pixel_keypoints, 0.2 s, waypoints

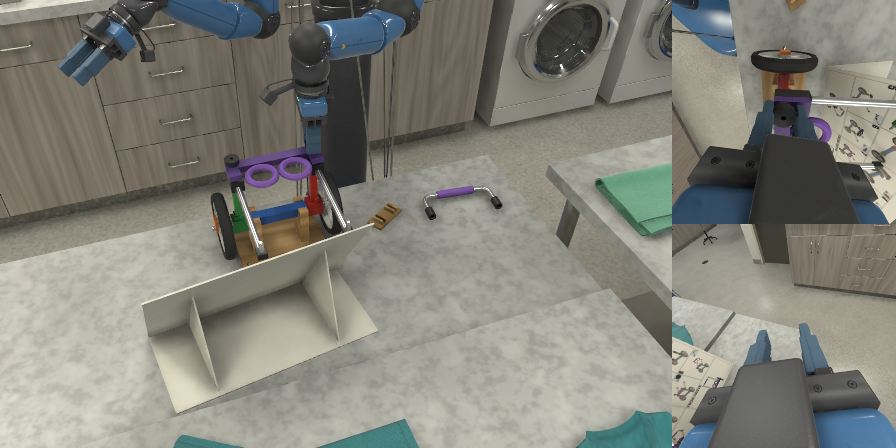R -505 -293 1265, -61 76 -20, -74 -46 49, 40. L -50 -169 1359, 0 73 68, 20 67 -72, 28. Base. Camera 1062, 0 -73 -68

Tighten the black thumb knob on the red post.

R281208500 L474303500473386501477369498
